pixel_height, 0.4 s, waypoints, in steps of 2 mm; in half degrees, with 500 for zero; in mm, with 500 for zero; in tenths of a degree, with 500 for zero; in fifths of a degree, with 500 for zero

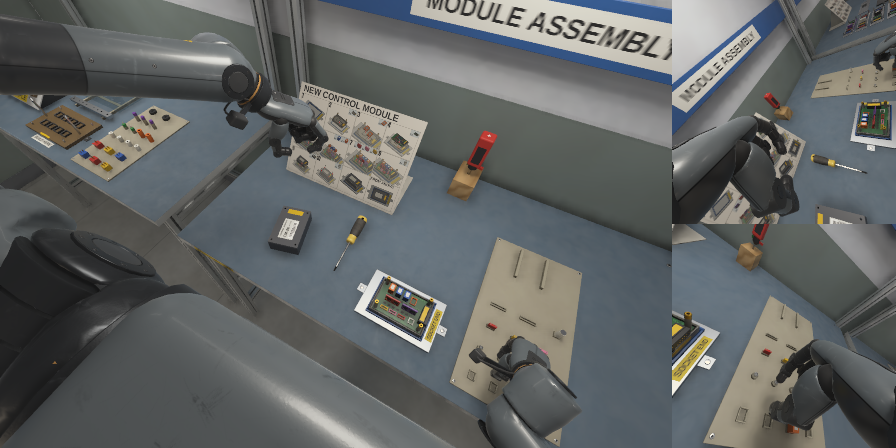R 353 692 107, -3 100 -6, 72 6 69, 15, tips 17 25 124, 25 68 125, 6 44 75, -13 40 66. L -76 425 471, 0 100 -1, -93 0 -36, 16, tips 18 -24 108, 26 -69 109, 6 -44 75, -13 -40 67. Base. Head 29 56. Camera 1650, 0 83 56, 100 0 0

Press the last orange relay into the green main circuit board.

R532396472499498500500t500501500i500500500m500500500r500500500 L298151612500500500501t500500500i500501500m500500500r500500500 B500500500 E499500
